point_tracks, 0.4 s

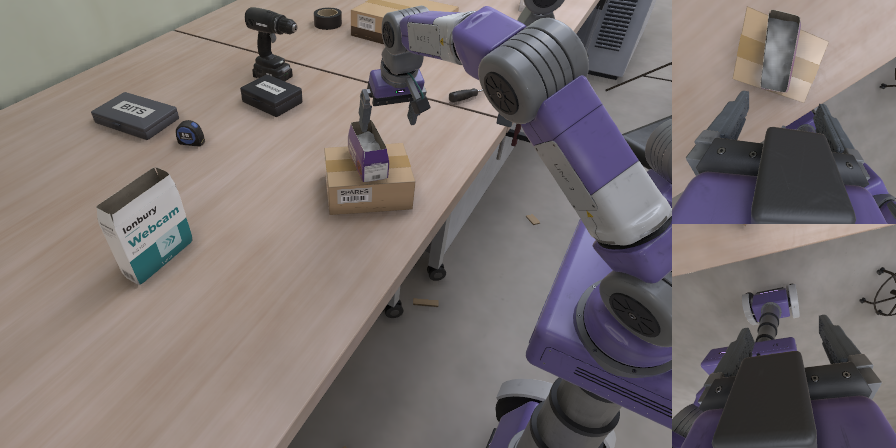R 350 -229 978, 2 74 68, 54 -58 61, 94. L 108 -215 1029, -6 49 87, 97 -17 16, 94. Camera 788, -2 -73 -68
0: (527.6, 46.7, 0.896)
1: (503.4, 119.4, 0.943)
2: (522.0, 94.0, 1.013)
10: (396.5, 75.5, 0.924)
11: (413.2, 115.2, 1.038)
12: (360.4, 122.7, 1.020)

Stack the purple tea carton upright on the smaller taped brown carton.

0: (527.7, 46.7, 0.896)
1: (503.4, 119.4, 0.943)
2: (522.0, 93.9, 1.012)
10: (399.2, 73.4, 0.916)
11: (415.9, 113.9, 1.028)
12: (362.7, 121.4, 1.011)
